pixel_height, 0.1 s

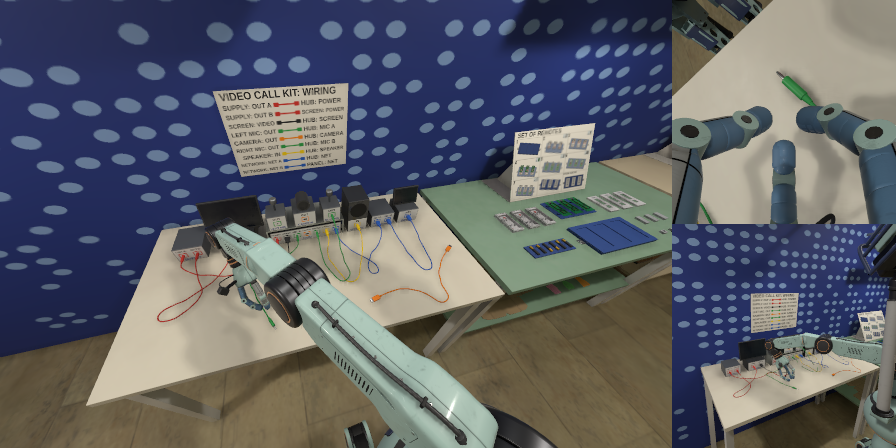R -223 668 334, 42 78 -47, -52 63 58, 21, tips 0 -18 146, 16 10 147, -16 9 147. Base. Head -14 44. Camera 731, 0 69 72, 100 0 0

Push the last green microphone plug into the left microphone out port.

R265309050500501500501t500500500i500500500m499501500 B500500500
